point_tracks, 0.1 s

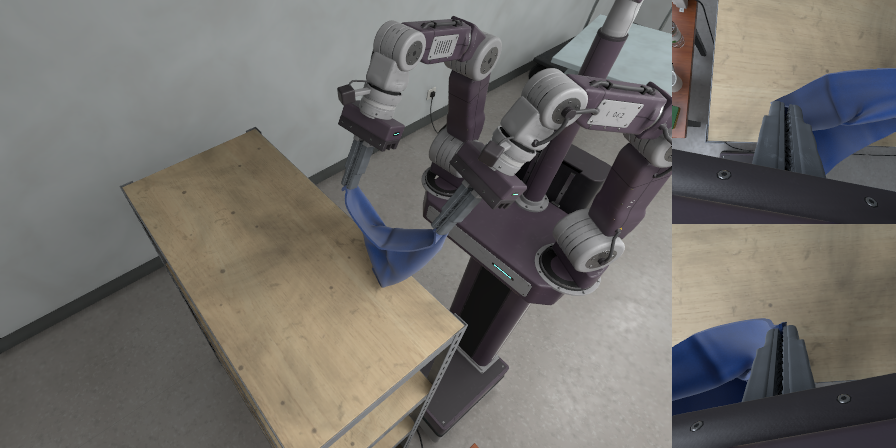R 29 -85 828, -29 80 52, -71 -55 45, 3. L 188 2 738, -45 68 58, -47 -73 49, 3. Camera 2082, -1 -65 -76
0: (369.8, 123.9, 0.765)
1: (353.8, 182.9, 0.823)
2: (345.4, 177.0, 0.833)
10: (486.0, 173.3, 0.669)
11: (437.4, 219.5, 0.743)
12: (445.3, 229.2, 0.732)

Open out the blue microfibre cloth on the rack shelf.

0: (380.6, 94.9, 0.763)
1: (360.6, 155.6, 0.818)
2: (353.6, 150.6, 0.827)
10: (502.9, 154.8, 0.648)
11: (454.2, 208.8, 0.717)
12: (461.7, 216.6, 0.705)
